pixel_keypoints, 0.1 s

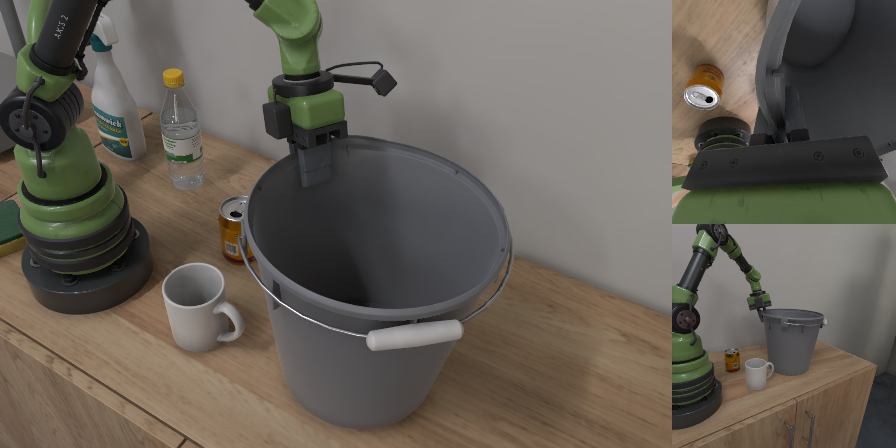R -29 -64 705, 8 88 48, 52 37 -77, 8. Camera 651, 6 -75 -66

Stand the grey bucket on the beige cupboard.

R466275499463410521490434477
